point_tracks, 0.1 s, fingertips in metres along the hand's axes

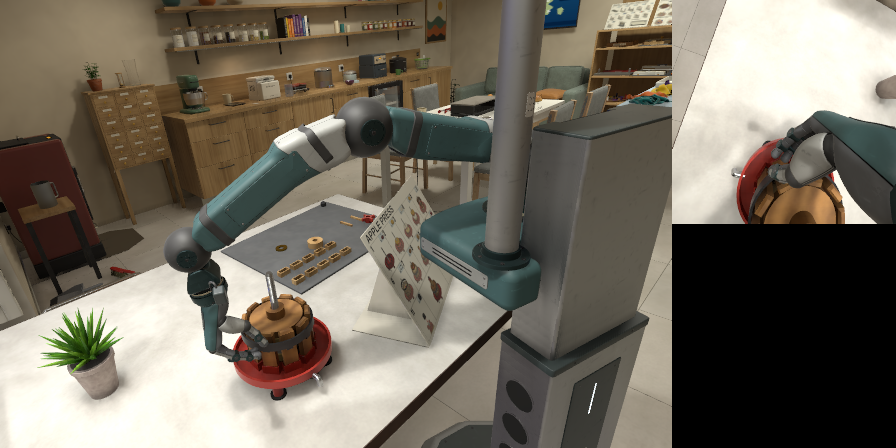R -151 236 762, 76 47 44, -58 80 16, 11, tips 15 33 125, 24 56 126, 7 61 125. Base. Camera 656, -9 -90 -42
0: (198.6, 324.0, 0.709)
1: (260.5, 340.5, 0.760)
2: (251.6, 352.5, 0.765)
3 thumb: (0.015, 0.033, 0.125)
4 index: (0.024, 0.056, 0.126)
5 middle: (0.007, 0.061, 0.125)
base: (0.000, 0.000, 0.000)

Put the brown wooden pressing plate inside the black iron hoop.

0: (201.0, 327.6, 0.718)
1: (261.1, 345.2, 0.768)
2: (254.3, 354.3, 0.772)
3 thumb: (0.015, 0.038, 0.125)
5 middle: (0.007, 0.056, 0.125)
